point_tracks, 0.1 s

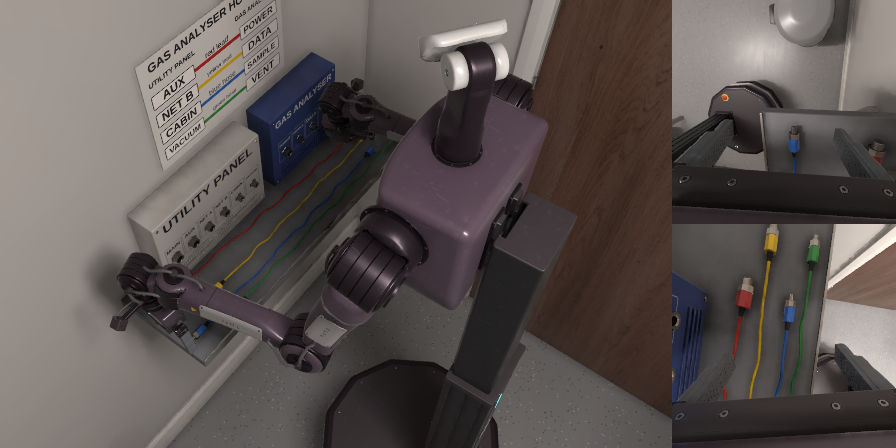R 49 -212 1914, 24 36 90, 91 25 -34, 110. L -347 233 1597, 17 66 73, -71 -44 56, 110. Base. Camera 1531, 1 -58 -81
0: (343.3, 117.6, 1.806)
1: (331.0, 135.1, 1.936)
2: (377.3, 146.0, 1.892)
10: (153.8, 299.2, 1.509)
11: (156.1, 316.3, 1.633)
12: (191.7, 347.7, 1.561)
base: (0.000, 0.000, 0.000)

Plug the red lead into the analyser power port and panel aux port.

0: (343.2, 117.6, 1.807)
1: (330.8, 135.1, 1.937)
2: (377.1, 145.9, 1.893)
10: (153.7, 299.0, 1.509)
11: (155.9, 316.2, 1.633)
12: (191.5, 347.6, 1.561)
base: (0.004, -0.007, -0.009)
